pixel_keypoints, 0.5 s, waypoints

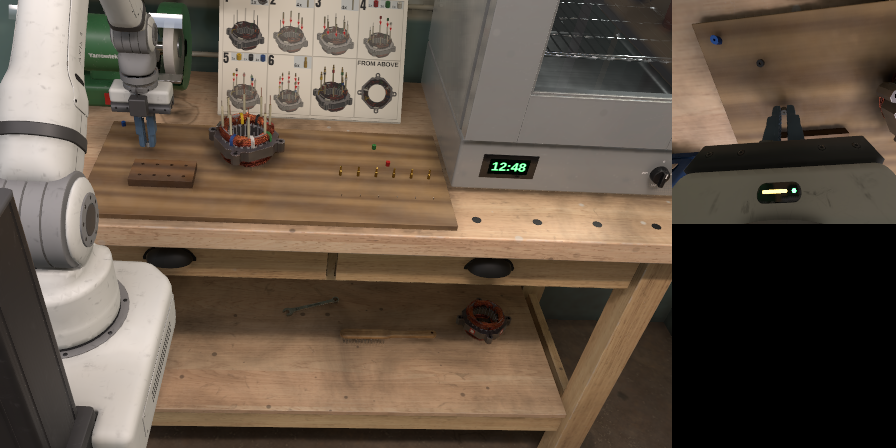R -379 -170 1314, -7 78 63, 100 4 7, 8. Base. Camera 767, 7 -77 -63

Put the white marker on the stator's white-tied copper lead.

R368214427366305432377306432
